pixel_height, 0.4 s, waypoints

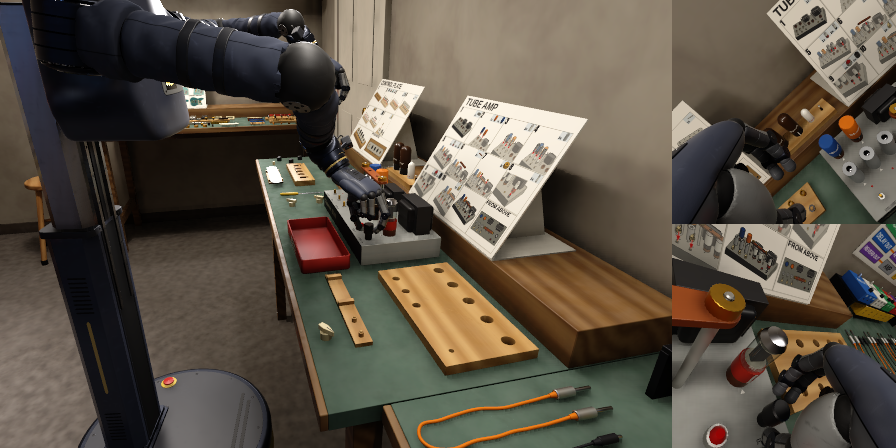R 72 362 867, 9 99 -6, 86 -11 -50, 31, tips 15 24 124, 23 70 125, 6 70 125, -10 40 66, -22 39 60. L -15 133 1245, 0 100 0, -100 0 -6, 31, tips 15 -24 124, 24 -69 125, 6 -70 125, -10 -40 66, -21 -39 59. Base. Camera 450, 0 38 92, 100 0 0

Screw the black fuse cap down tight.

R368224088500501500487t500506500i500493500m500491500r500500499l500500500 L330099316500500500501t500500500i500500500m500499500r500500500l500500500 B500500500
